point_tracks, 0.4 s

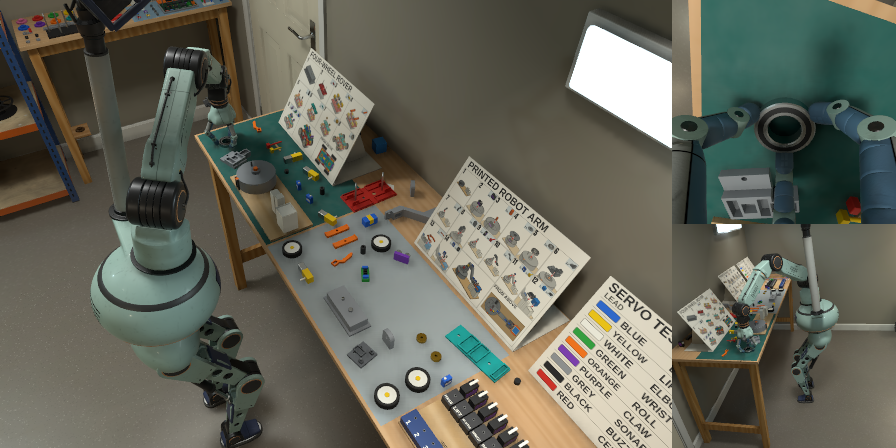R -393 -300 1944, 0 71 70, 97 -17 17, 48, tips 0 -32 146, 29 16 146, -27 16 146. Base. Camera 2008, -1 -71 -70
0: (220.1, 110.5, 1.860)
1: (215.5, 140.7, 1.939)
2: (234.7, 138.0, 1.950)
3: (0.000, -0.032, 0.146)
4: (0.029, 0.016, 0.146)
5: (-0.027, 0.016, 0.146)
base: (0.000, 0.000, 0.000)

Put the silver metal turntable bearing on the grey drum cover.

0: (219.4, 106.3, 1.849)
1: (216.9, 136.5, 1.928)
2: (232.0, 134.4, 1.937)
3: (0.000, -0.019, 0.142)
4: (0.012, 0.007, 0.140)
5: (-0.011, 0.006, 0.140)
